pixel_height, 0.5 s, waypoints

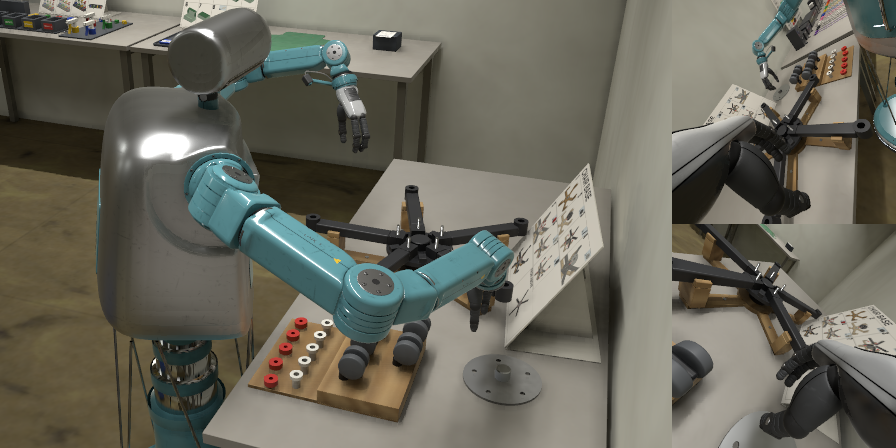R 294 839 1252, -1 100 1, 33 0 94, 48, tips 15 15 124, 24 78 125, 6 79 125. L 52 698 1814, 0 100 0, -51 0 86, 55, tips 15 -12 125, 24 -82 126, 6 -82 126. Base. Camera 941, 1 46 89, 100 -2 0

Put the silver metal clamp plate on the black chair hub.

R506347072499539499501t500499500i500500500m500500500 L350141244500500500499t500500500i500501500m500501500 B500500500
